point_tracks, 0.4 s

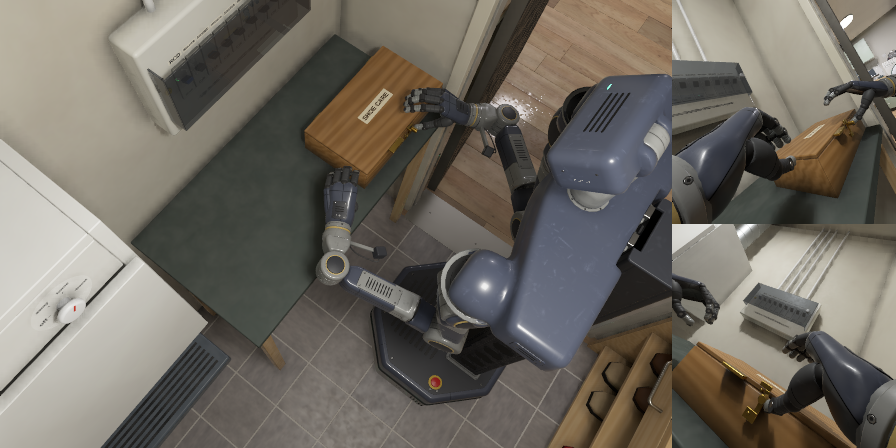R 202 -276 1345, -92 10 39, -40 -35 -85, 80, tips 15 -1 125, 21 94 125, 4 94 125, -12 95 121, -28 96 107. L 43 -104 1265, 18 -52 83, 1 85 53, 21, tips 15 -29 125, 21 -64 125, 4 -65 125, -12 -65 122, -27 -68 110. Base. Camera 2120, 3 -36 -93
0: (460.1, 107.7, 1.299)
1: (418.3, 126.3, 1.387)
2: (407.8, 106.0, 1.302)
3: (0.015, -0.001, 0.125)
4: (0.021, 0.094, 0.125)
5: (0.004, 0.094, 0.125)
6: (-0.012, 0.095, 0.121)
7: (-0.028, 0.096, 0.107)
10: (344.4, 204.4, 1.164)
11: (352.6, 187.7, 1.275)
12: (352.7, 172.7, 1.254)
13: (0.015, -0.029, 0.125)
14: (0.021, -0.064, 0.125)
15: (0.004, -0.065, 0.125)
16: (-0.012, -0.065, 0.122)
17: (-0.027, -0.068, 0.110)
base: (0.000, 0.000, 0.000)

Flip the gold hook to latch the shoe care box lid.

0: (472.8, 108.4, 1.287)
1: (431.7, 128.4, 1.380)
2: (419.7, 108.6, 1.299)
3: (0.016, -0.001, 0.124)
5: (0.004, 0.095, 0.125)
10: (346.6, 209.6, 1.151)
11: (353.7, 200.7, 1.275)
12: (353.2, 167.6, 1.228)
13: (0.015, -0.004, 0.125)
14: (0.021, -0.090, 0.125)
15: (0.004, -0.089, 0.125)
16: (-0.012, -0.086, 0.122)
17: (-0.028, -0.091, 0.109)
